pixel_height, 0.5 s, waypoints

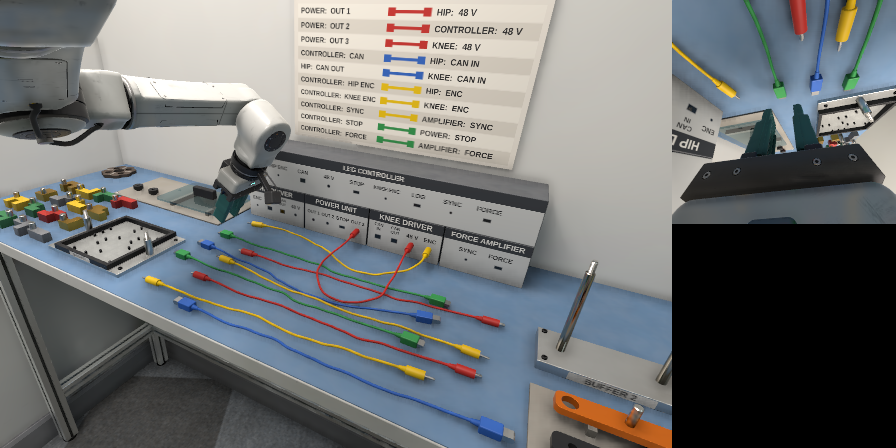R -221 341 744, -44 86 25, -49 0 -87, 27. Base. Camera 407, 2 44 90, 100 -4 0

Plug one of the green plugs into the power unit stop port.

R228230018500499500500 B500500500
